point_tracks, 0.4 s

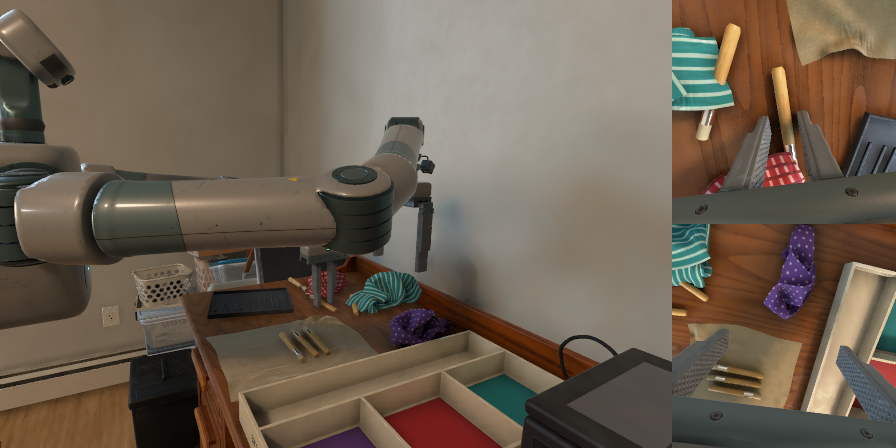R 134 73 835, -2 98 18, 52 16 -84, 128. L -33 214 1082, -1 98 18, -83 9 -55, 33. Base. Camera 423, 2 -98 -18
0: (400.0, 201.4, 0.814)
1: (376.2, 249.0, 0.897)
2: (421.5, 265.4, 0.774)
10: (323.5, 257.8, 1.061)
11: (315.0, 301.2, 1.068)
12: (331.0, 297.5, 1.097)
base: (0.000, 0.000, 0.000)

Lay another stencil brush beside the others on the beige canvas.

0: (399.9, 201.5, 0.814)
1: (376.2, 249.1, 0.897)
2: (421.6, 265.4, 0.774)
10: (323.4, 257.7, 1.061)
11: (316.7, 300.7, 1.071)
12: (329.3, 297.8, 1.094)
